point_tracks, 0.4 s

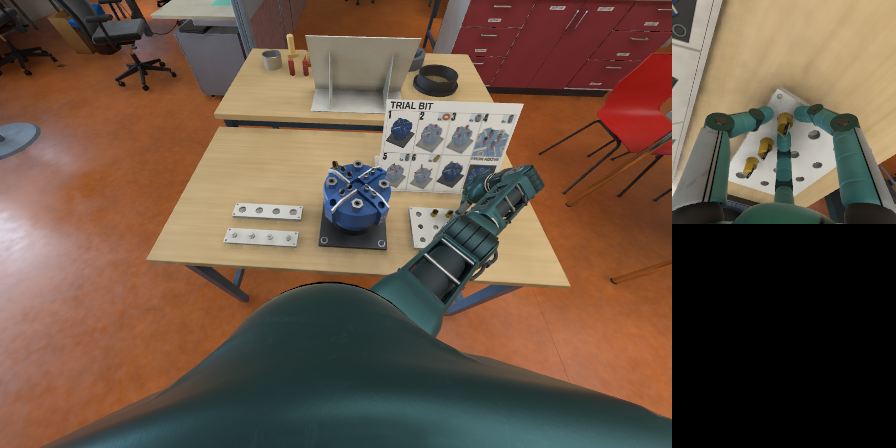R 437 -36 759, 0 53 85, -1 85 -53, 30, tips 0 -23 152, 20 11 152, -20 11 152. Camera 657, 0 -53 -85
0: (483.9, 189.1, 0.657)
1: (461.8, 206.5, 0.772)
2: (466.1, 218.5, 0.746)
3: (0.000, -0.023, 0.152)
4: (0.020, 0.011, 0.152)
5: (-0.020, 0.011, 0.152)

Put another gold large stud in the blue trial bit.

0: (483.7, 189.3, 0.657)
1: (462.0, 207.5, 0.770)
2: (465.6, 217.8, 0.747)
3: (0.000, -0.019, 0.152)
4: (0.016, 0.009, 0.152)
5: (-0.016, 0.009, 0.152)
